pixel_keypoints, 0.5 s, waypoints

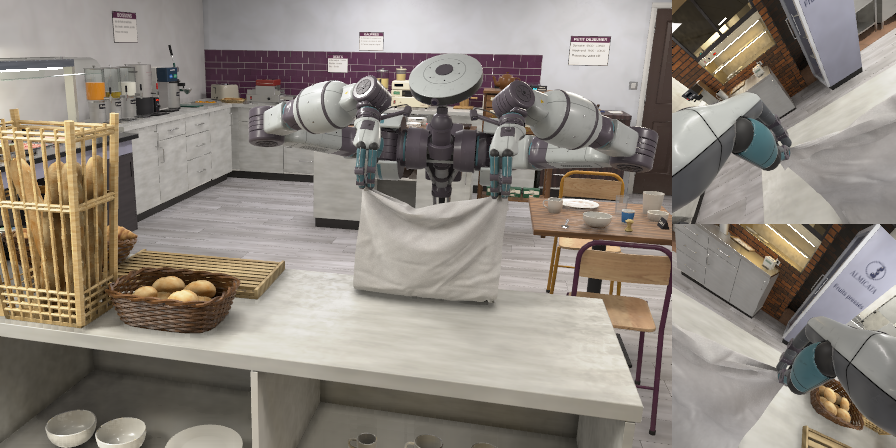R 84 -109 1697, -3 98 17, -23 16 -96, 0, tips 22 55 150, 30 68 153, 6 69 153. L 401 -82 1620, -3 99 16, 24 -15 96, 0, tips 22 -54 151, 30 -70 154, 6 -67 152. Camera 1599, 1 -96 -27

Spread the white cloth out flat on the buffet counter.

R526421470524492461523494461t502509497i500494498m500497499 L661435468657510460657510459t501489496i499510496m500501499
